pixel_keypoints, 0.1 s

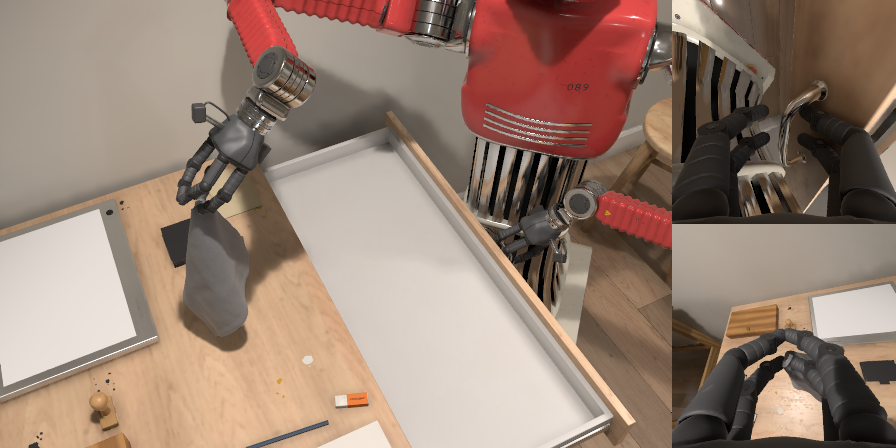R -221 -38 1059, -61 77 20, -40 -51 76, 0, tips 18 -3 147, 18 6 149, -18 13 146, -18 -3 148. L 391 67 1567, -54 50 68, -80 -6 -60, 33, tips 19 24 147, 18 -25 146, -18 -25 147, -18 25 146. Camera 1793, -4 -65 -76

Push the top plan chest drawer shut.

R382358518346458511340450510t500530480i500456466m500460473r500542467 L705503500657541499674542501t500501500i500500501m500500501r500500501
